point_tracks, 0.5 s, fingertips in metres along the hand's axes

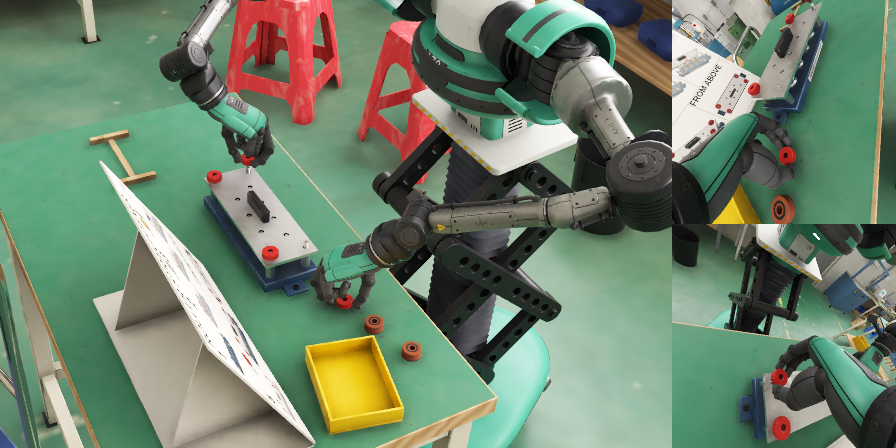R -162 -122 1682, -5 78 62, 100 9 -3, 17, tips 15 30 124, 24 65 125, 6 61 125, -10 43 56, -22 42 51. L 14 122 1515, -5 78 62, 96 22 -20, 28, tips 15 -25 125, 24 -68 125, 6 -69 125, -10 -40 66, -21 -40 60. Base. Camera 1053, 5 -78 -62
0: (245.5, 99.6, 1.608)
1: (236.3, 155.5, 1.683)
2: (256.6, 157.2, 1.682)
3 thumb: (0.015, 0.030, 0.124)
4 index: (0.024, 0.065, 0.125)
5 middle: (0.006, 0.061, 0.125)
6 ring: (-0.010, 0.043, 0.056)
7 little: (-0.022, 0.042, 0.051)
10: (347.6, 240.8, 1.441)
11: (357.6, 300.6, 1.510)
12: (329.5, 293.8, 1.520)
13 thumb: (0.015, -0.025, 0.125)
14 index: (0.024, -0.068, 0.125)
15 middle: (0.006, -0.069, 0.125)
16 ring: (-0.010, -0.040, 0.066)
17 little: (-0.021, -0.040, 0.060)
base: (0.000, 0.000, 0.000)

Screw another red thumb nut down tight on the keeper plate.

0: (245.4, 103.9, 1.615)
1: (240.3, 159.7, 1.690)
2: (252.3, 160.8, 1.689)
3 thumb: (0.016, 0.048, 0.119)
4 index: (0.022, 0.055, 0.122)
5 middle: (0.006, 0.054, 0.122)
7 little: (-0.021, 0.041, 0.051)
10: (348.0, 240.4, 1.440)
11: (351.6, 298.7, 1.512)
12: (336.2, 295.0, 1.517)
13 thumb: (0.015, -0.029, 0.125)
14 index: (0.023, -0.065, 0.125)
15 middle: (0.007, -0.064, 0.126)
17 little: (-0.021, -0.040, 0.059)
